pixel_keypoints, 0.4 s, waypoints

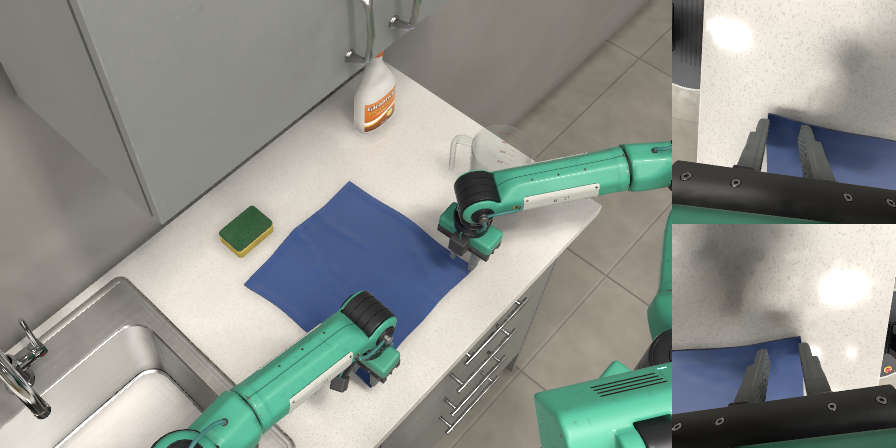R 248 66 1557, 2 54 84, 76 53 -36, 32. L 54 264 1437, 2 55 84, -77 -53 37, 32. Camera 1378, -3 -55 -84

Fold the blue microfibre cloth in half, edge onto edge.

R630506511612544510634566511 L525682512513712511536737511
